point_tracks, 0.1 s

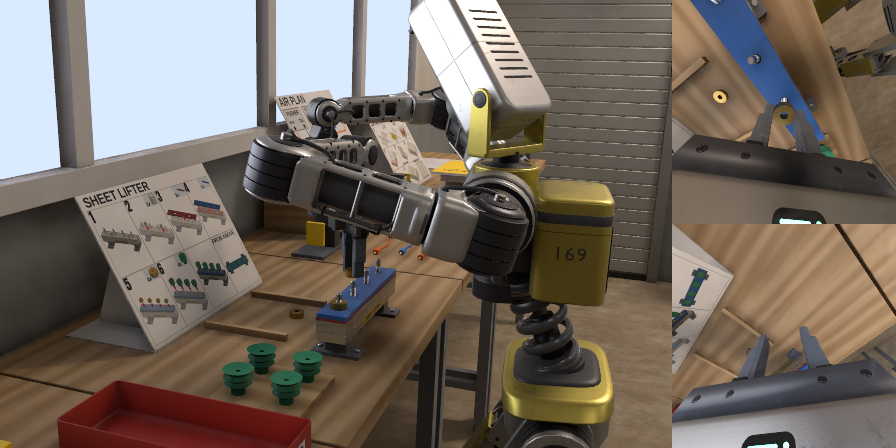R -28 -32 1591, -1 97 24, 83 -12 55, 43. L 31 80 1326, -2 97 24, 41 23 -88, 29. Base. Camera 526, 2 -97 -24
0: (322.6, 153.3, 1.562)
1: (309.7, 209.8, 1.574)
2: (334.1, 206.6, 1.608)
10: (354.0, 202.5, 1.297)
11: (358.2, 271.1, 1.304)
12: (346.7, 263.6, 1.347)
base: (0.000, 0.000, 0.000)

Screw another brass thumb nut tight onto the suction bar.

10: (353.4, 204.2, 1.297)
11: (356.2, 271.8, 1.310)
12: (347.6, 266.2, 1.342)
